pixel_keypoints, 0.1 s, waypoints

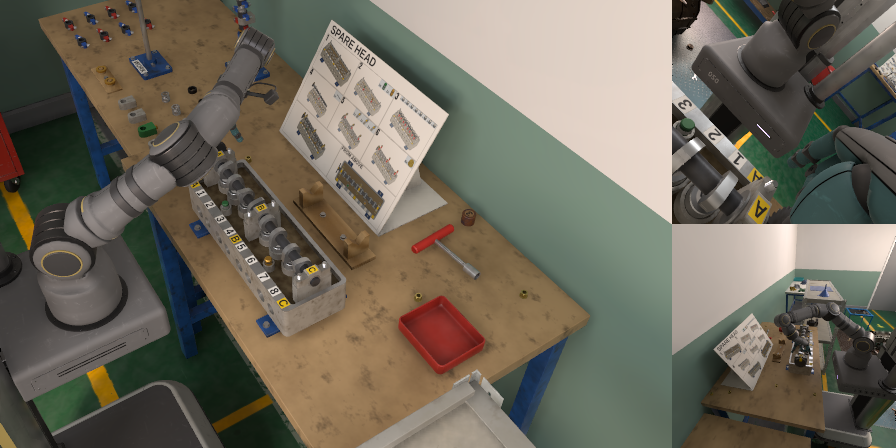R -241 -158 1446, -2 70 72, -84 38 -39, 60, tips 12 -11 103, 12 89 104, 5 36 63. Base. Camera 1101, 2 -70 -72

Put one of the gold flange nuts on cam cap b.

R375302497397369493365381502t500511501i500491501m500500500 B500501500
